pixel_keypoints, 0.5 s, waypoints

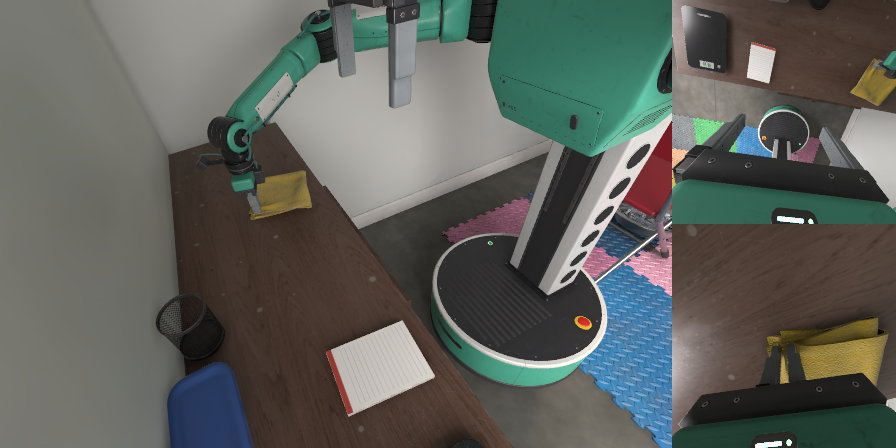R -210 -47 844, 12 72 68, -15 -67 73, 11. L 38 -162 352, 12 73 67, -40 -58 71, 110. Camera 1342, -12 -72 -68

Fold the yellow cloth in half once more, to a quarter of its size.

R406417503420477506420469499 L525103501508261501564307501
